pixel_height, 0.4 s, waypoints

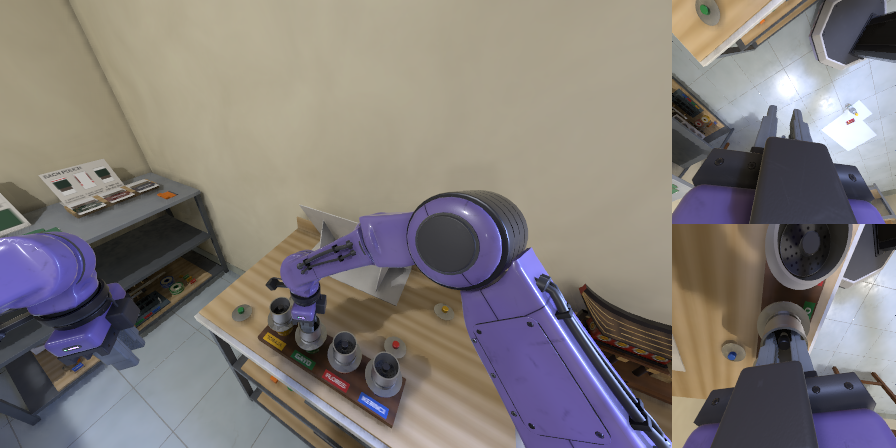R -70 575 346, 0 100 0, -13 0 -99, 21. L -354 410 195, 0 100 0, 32 0 -95, 21. Base. Camera 713, 0 58 81, 100 0 0

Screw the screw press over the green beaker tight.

R309324137500464500500 L129351303 B500500500
